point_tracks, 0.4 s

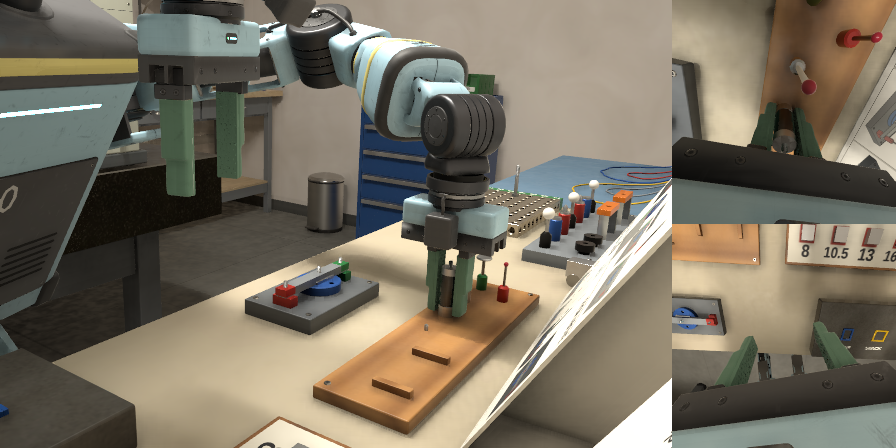R -107 -44 520, -3 96 26, -31 24 -92, 70. L 132 92 744, -3 96 26, 82 18 -54, 21. Camera 310, 4 -96 -26
0: (202.4, 18.6, 0.488)
1: (230.9, 162.2, 0.562)
2: (176.5, 180.2, 0.479)
10: (454.7, 202.4, 0.713)
11: (462.3, 304.9, 0.733)
12: (430.8, 296.6, 0.755)

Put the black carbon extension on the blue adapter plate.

10: (455.4, 195.6, 0.711)
11: (454.7, 296.5, 0.737)
12: (439.2, 292.5, 0.748)
